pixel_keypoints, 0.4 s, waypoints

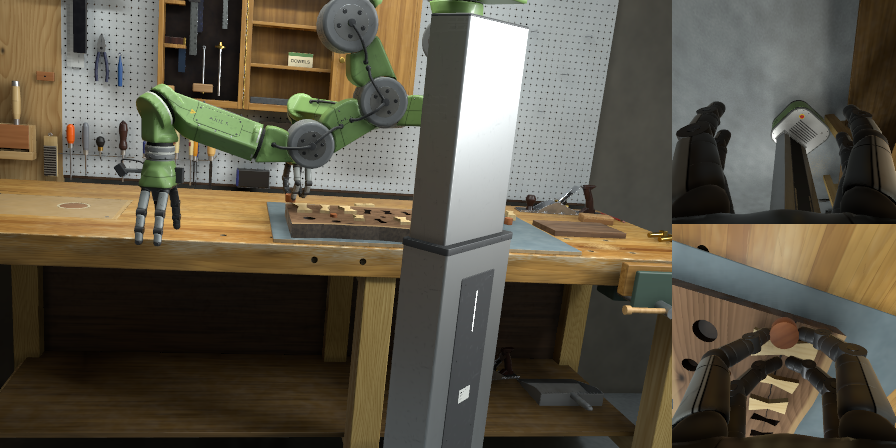R -119 -89 1961, -7 97 21, -44 -22 87, 27, tips 18 -21 147, 18 22 147, -18 9 143, -18 -10 143. L -368 14 1354, -7 97 21, 2 -21 98, 126, tips 18 74 147, 18 -74 147, -18 -74 147, -18 74 147. Base. Camera 1315, 8 -97 -22

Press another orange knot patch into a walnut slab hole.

R464395501463455504459452497t500508497i500488497m500500500r500499500 L326421500335495500315519500 B458449500
